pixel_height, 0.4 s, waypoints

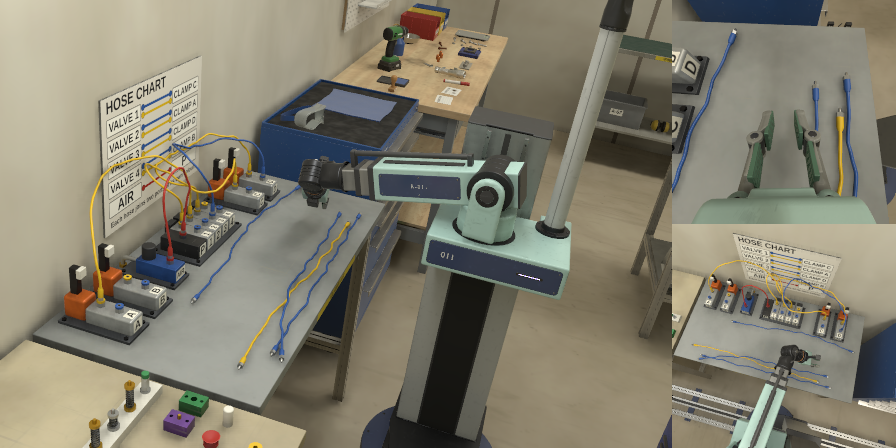R 61 952 1948, 14 70 70, 98 0 -19, 26. Base. Camera 1020, 6 46 88, 99 -12 0

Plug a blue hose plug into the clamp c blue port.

R338206043518506496500 B500500500
